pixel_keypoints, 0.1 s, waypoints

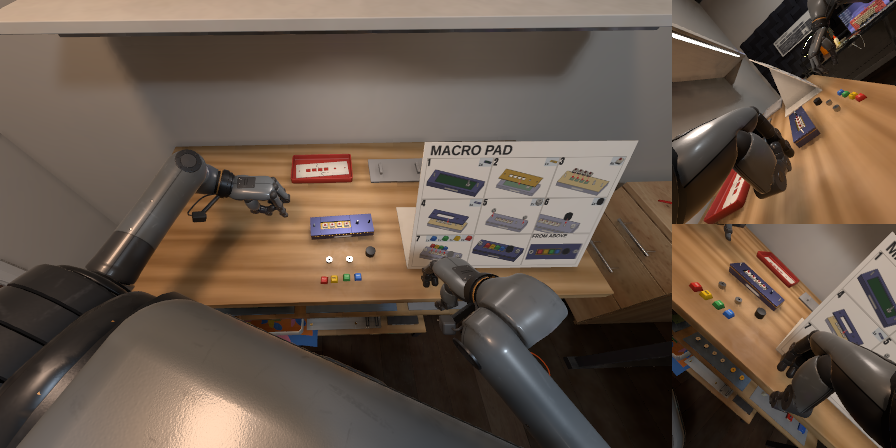R 213 147 554, 1 60 80, -16 -79 60, 31, tips 17 23 123, 26 71 125, 6 71 125, -13 40 67. L -143 -32 672, 41 48 78, -91 31 28, 0, tips 23 -44 86, 24 -53 126, 6 -44 79, -13 -40 67. Head 22 56. Camera 595, 0 -56 -83

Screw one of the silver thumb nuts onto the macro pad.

R617562499601616503593586496t500501500i500500500m500500500r500500500 L414439500439484504451477497t496522534i504465502m500480534r500500500 E498500
